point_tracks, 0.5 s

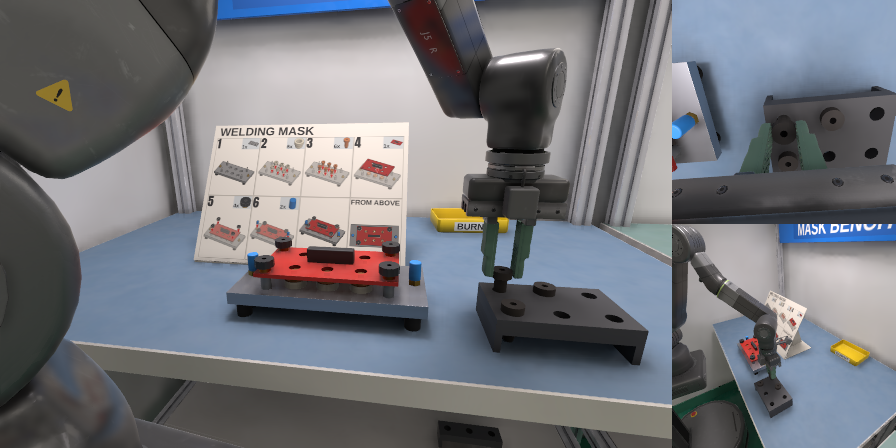R 222 57 461, 1 96 28, 98 4 -17, 25. Base. Camera 265, -2 -96 -28
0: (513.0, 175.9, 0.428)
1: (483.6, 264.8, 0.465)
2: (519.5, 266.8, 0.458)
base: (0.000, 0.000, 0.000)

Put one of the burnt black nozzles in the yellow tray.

0: (509.9, 125.2, 0.472)
1: (488.8, 207.1, 0.522)
2: (502.9, 207.4, 0.519)
